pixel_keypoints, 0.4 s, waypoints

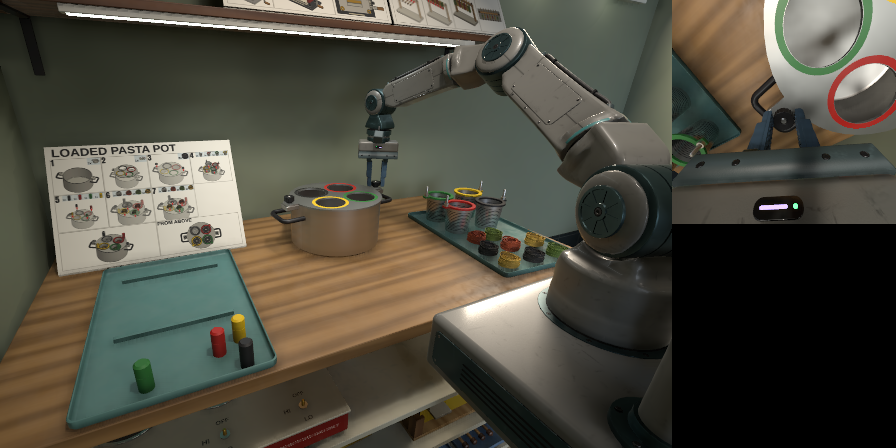R 118 -125 1045, -2 93 38, -100 -3 3, 28. Base. Camera 1308, 2 -92 -38

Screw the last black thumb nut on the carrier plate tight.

R541375500545436500532436500 B500500500
